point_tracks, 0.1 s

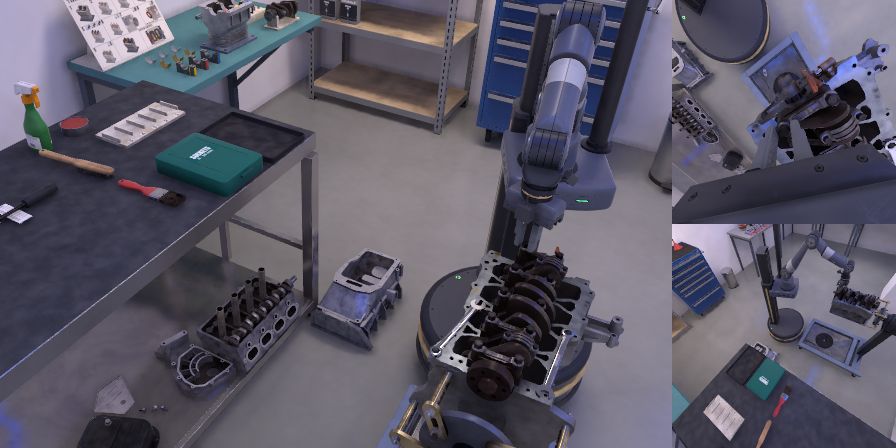R 399 39 1386, -1 80 59, 70 43 -57, 21. Base. Camera 1864, 2 -80 -60
0: (535.7, 194.0, 1.315)
1: (516.4, 237.0, 1.398)
2: (533.1, 245.8, 1.375)
base: (0.000, 0.000, 0.000)

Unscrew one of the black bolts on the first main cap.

0: (535.7, 193.8, 1.315)
1: (519.6, 235.6, 1.402)
2: (529.8, 247.0, 1.371)
